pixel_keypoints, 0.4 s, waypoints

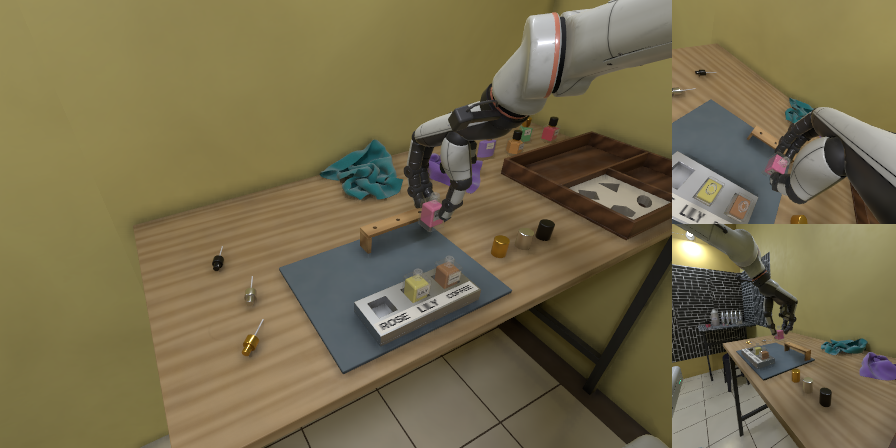R 169 -36 675, 3 82 57, -46 -50 73, 29, tips 21 41 176, 34 91 178, 9 92 178, -14 60 80, -31 59 73. Camera 513, -3 -82 -58

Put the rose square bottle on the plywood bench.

R645339654641433650628422629t501510497i499494498m500495498r500502499l501500500
